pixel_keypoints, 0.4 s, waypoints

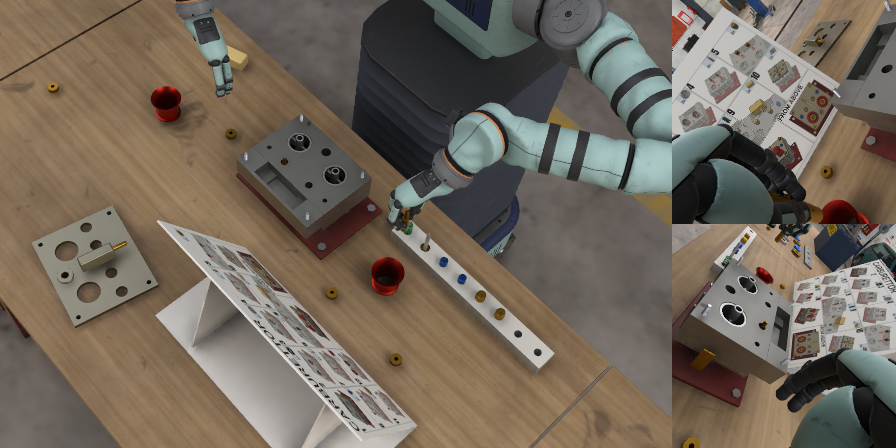R -202 -254 1499, -5 50 86, 38 81 -45, 54, tips 13 6 105, 18 73 105, 3 72 105. L 110 -12 1370, -6 52 85, 90 -34 27, 2, tips 13 -33 104, 18 -45 104, 3 -49 105. Base. Camera 2143, 6 -50 -86

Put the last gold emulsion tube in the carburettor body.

R377205501375253502390303500t500500500i500500500m500500500 L524374517522439515513444516t501487495i499505498m501507496 B500500500
